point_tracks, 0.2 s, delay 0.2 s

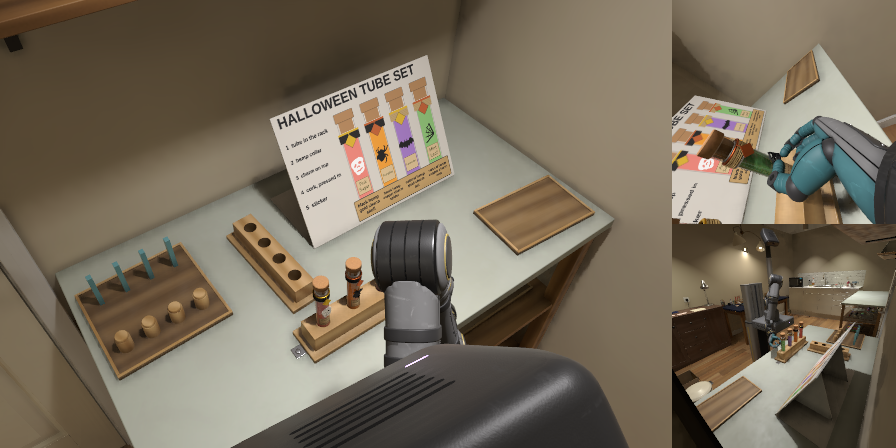R 162 80 1100, -55 -57 61, 78 -9 62, 2, tips 15 28 91, 15 48 92, 5 36 57. Base. Camera 960, 0 -67 -74
0: (459.5, 304.0, 1.027)
1: (413.6, 264.4, 1.094)
2: (421.2, 262.9, 1.107)
3: (0.015, 0.028, 0.091)
4: (0.015, 0.048, 0.092)
5: (0.005, 0.036, 0.057)
base: (0.000, 0.000, 0.000)

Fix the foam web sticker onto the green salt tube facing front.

0: (456.0, 301.1, 1.033)
1: (410.8, 261.9, 1.099)
2: (417.9, 260.5, 1.112)
3: (0.015, 0.030, 0.090)
4: (0.015, 0.045, 0.091)
